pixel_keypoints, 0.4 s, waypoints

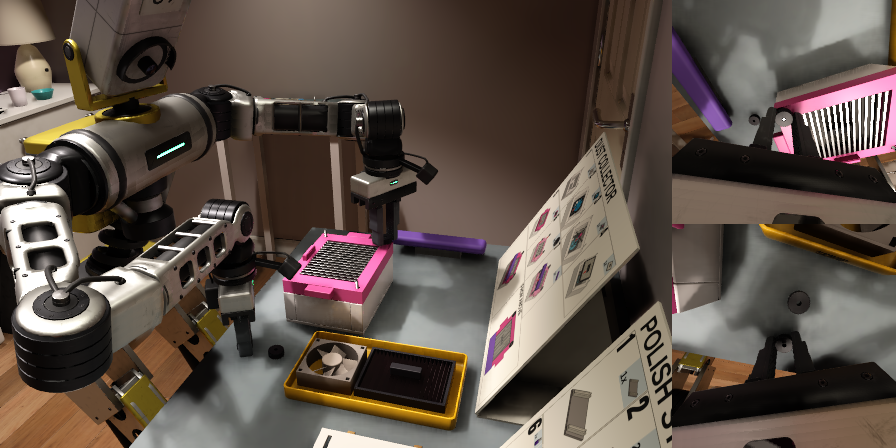R -141 185 889, 6 90 43, 15 41 -90, 22. L 86 20 1008, 5 90 43, -78 30 -55, 23. Base. Camera 1351, -6 -90 -43

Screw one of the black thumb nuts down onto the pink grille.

R399576500409664498409686502 L546420500539519506557512495 B500500500
